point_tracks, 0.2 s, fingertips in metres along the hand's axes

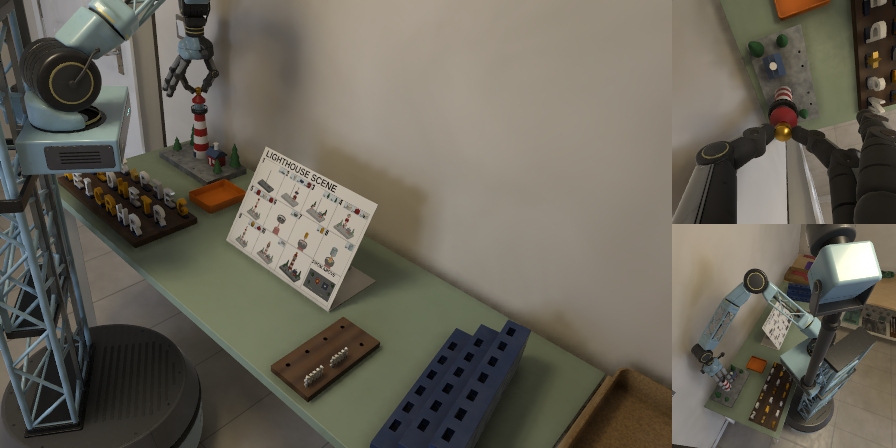R -477 -472 1910, -8 84 54, -89 18 -42, 19, tips 0 -23 176, 30 102 173, 0 19 178, -30 102 174. Base. Camera 951, 8 -84 -54
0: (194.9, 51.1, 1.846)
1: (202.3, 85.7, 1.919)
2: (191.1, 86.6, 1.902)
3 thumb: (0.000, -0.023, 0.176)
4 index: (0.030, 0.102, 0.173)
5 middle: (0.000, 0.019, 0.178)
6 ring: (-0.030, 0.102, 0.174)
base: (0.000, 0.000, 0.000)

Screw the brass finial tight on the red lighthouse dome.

0: (194.9, 51.0, 1.846)
1: (200.2, 86.3, 1.911)
2: (193.2, 85.8, 1.909)
3 thumb: (0.000, -0.015, 0.173)
4 index: (0.030, 0.100, 0.175)
5 middle: (0.000, 0.007, 0.173)
6 ring: (-0.030, 0.099, 0.175)
